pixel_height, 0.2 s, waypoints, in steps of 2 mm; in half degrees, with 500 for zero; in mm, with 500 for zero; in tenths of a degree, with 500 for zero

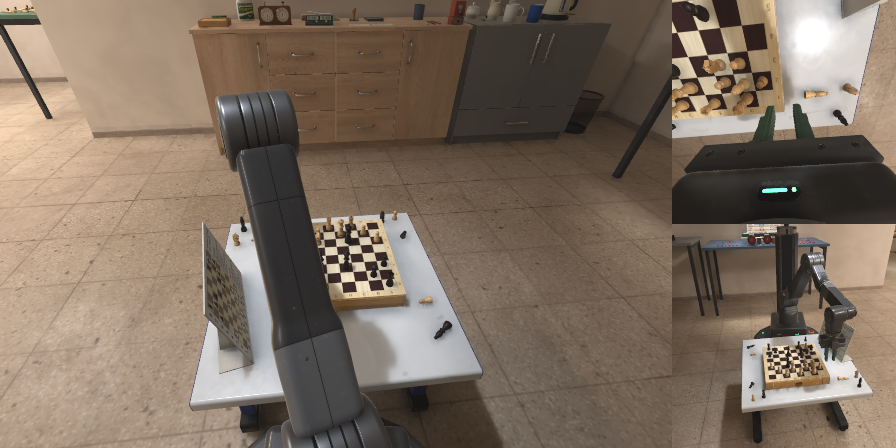R -161 550 770, 1 100 0, -100 1 -9, 25. Base. Camera 1075, 0 61 79, 100 0 0

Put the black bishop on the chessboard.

R264209257501500501500 B500500500
